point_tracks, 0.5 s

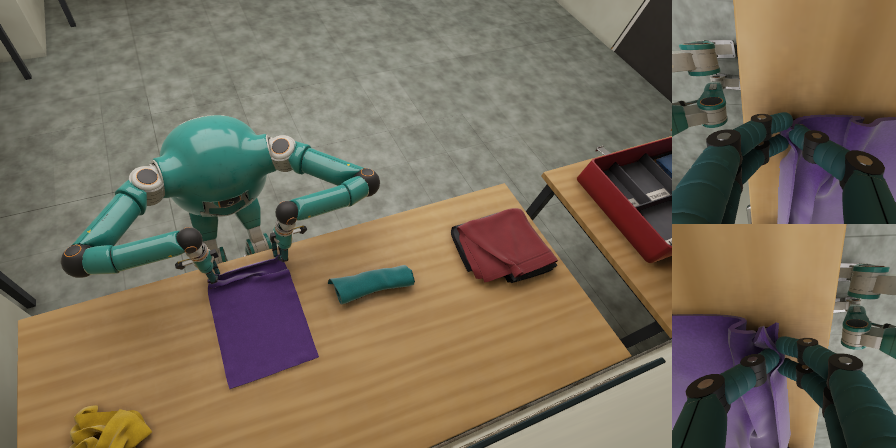R -404 164 1419, 5 51 86, -38 -79 49, 0, tips 0 -13 145, 12 1 145, -12 1 146. L -196 103 1481, -21 58 78, 38 79 -49, 0, tips 0 13 144, 12 -1 146, -12 -3 146. Base. Camera 2130, 8 -55 -83
0: (201.3, 256.7, 1.316)
1: (213.6, 275.2, 1.415)
2: (212.2, 270.1, 1.424)
3: (0.000, -0.013, 0.145)
4: (0.012, 0.001, 0.145)
5: (-0.012, 0.001, 0.146)
10: (282.1, 233.2, 1.387)
11: (279.1, 255.2, 1.477)
12: (277.3, 250.5, 1.486)
13: (0.000, 0.013, 0.144)
14: (0.012, -0.001, 0.146)
15: (-0.012, -0.003, 0.146)
base: (0.000, 0.000, 0.000)

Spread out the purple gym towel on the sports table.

0: (198.6, 248.9, 1.324)
1: (211.0, 267.5, 1.423)
2: (209.6, 262.4, 1.433)
3: (0.000, 0.002, 0.139)
4: (0.012, -0.008, 0.141)
5: (-0.012, -0.012, 0.140)
10: (279.2, 225.7, 1.394)
11: (276.2, 247.8, 1.484)
12: (274.5, 243.0, 1.493)
13: (0.000, 0.003, 0.140)
14: (0.012, 0.007, 0.142)
15: (-0.012, 0.006, 0.142)
